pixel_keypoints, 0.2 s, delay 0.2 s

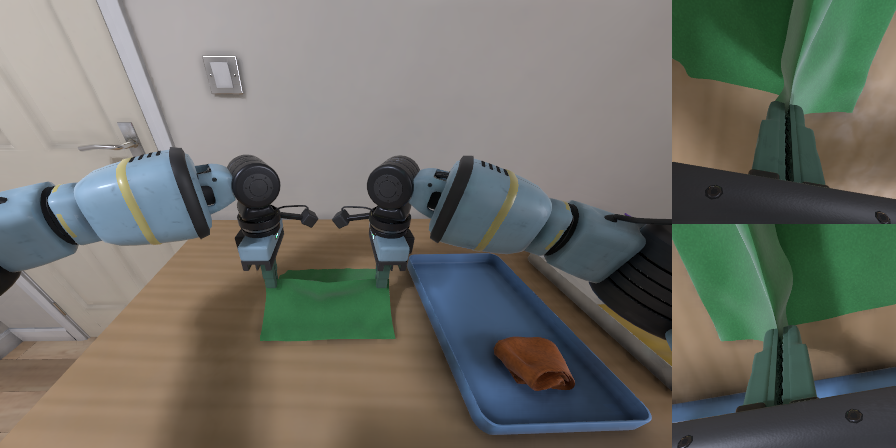R 91 114 455, 0 87 50, -1 -50 87, 2. L -130 113 452, 0 87 50, 1 50 -87, 2. Base. Head 0 32. Camera 1174, 0 -85 -53

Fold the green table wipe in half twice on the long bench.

R545509584541581584539573570 L432507583439581583441573569 B500500500
